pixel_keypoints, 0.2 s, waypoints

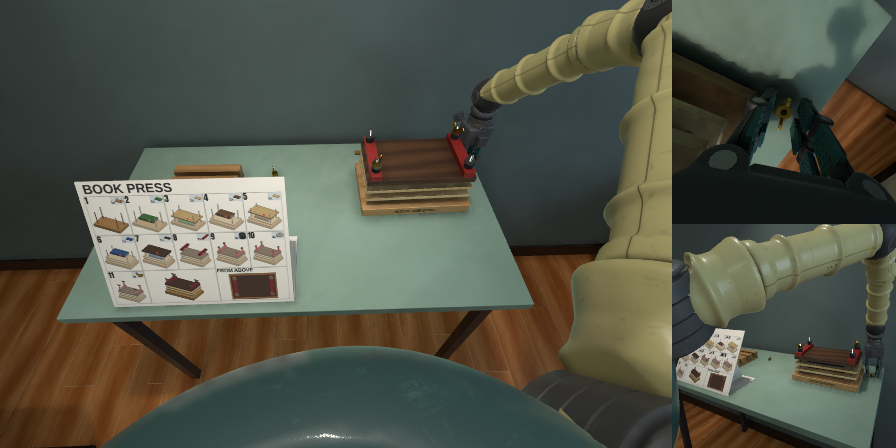R 411 -201 1049, 0 62 78, 97 -20 15, 30. Head -14 52. Camera 722, 0 -62 -78

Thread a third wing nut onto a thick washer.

R637359500619408500631404499
